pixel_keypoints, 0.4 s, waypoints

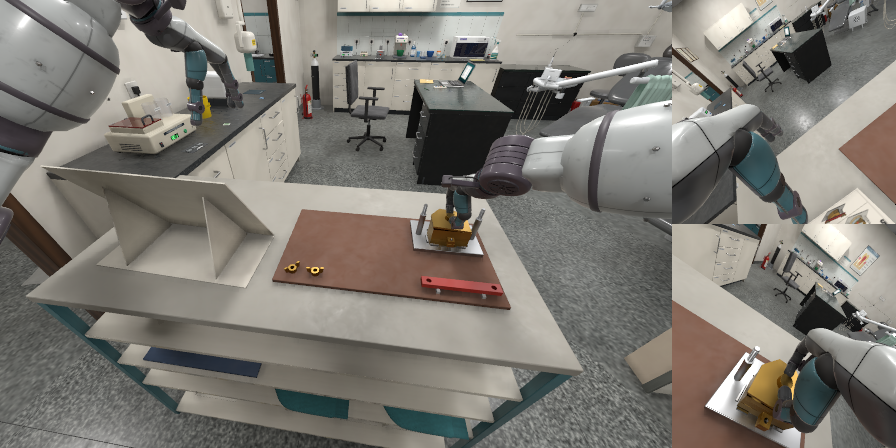R 312 -12 690, 3 76 65, 15 -65 74, 7, tips 25 39 133, 26 79 135, 8 56 78. L -268 -263 581, 0 78 63, -29 60 -75, 119, tips 21 14 152, 30 -130 154, 6 -130 154. Camera 508, 0 -78 -63

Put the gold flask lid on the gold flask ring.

R629429488616491493615484485t503520489i503481491m500500500 L364230501
